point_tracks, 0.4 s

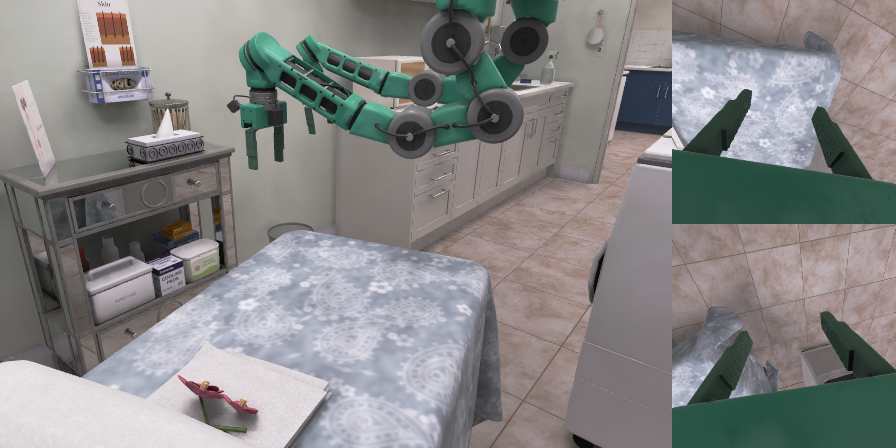R -49 -332 1599, 12 85 52, 58 -48 66, 92. L -168 -150 1145, -1 93 38, 56 -31 77, 81. Base. Camera 528, 1 -93 -37
0: (315.5, 89.2, 1.537)
1: (310.2, 130.4, 1.562)
2: (330.2, 118.9, 1.636)
10: (263.2, 110.4, 1.100)
11: (279.2, 156.7, 1.184)
12: (251.0, 165.2, 1.106)
base: (0.000, 0.000, 0.000)

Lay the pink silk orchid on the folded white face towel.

0: (315.5, 89.1, 1.537)
1: (310.2, 130.3, 1.562)
2: (330.1, 118.9, 1.636)
10: (257.9, 122.5, 1.006)
11: (276.7, 171.6, 1.093)
12: (243.9, 183.0, 1.008)
